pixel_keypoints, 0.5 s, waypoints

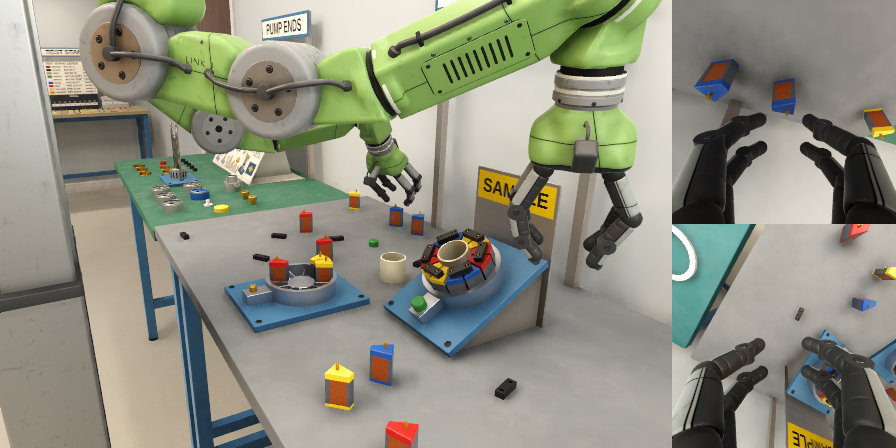R 242 22 534, 6 90 43, -93 -10 34, 40, tips 18 -28 147, 18 28 147, -18 28 147, -18 -28 147. L 153 -73 1214, 35 64 69, -80 -18 58, 39, tips 18 28 147, 18 -28 147, -18 -28 146, -18 28 146. Base. Camera 1263, -1 -95 -31

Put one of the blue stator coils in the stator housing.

R742364500759534498694524501t500500500i500500500m500501500r500500500 L548414505552465503571469506t500498500i500501500m500501500r500500500 B500500500
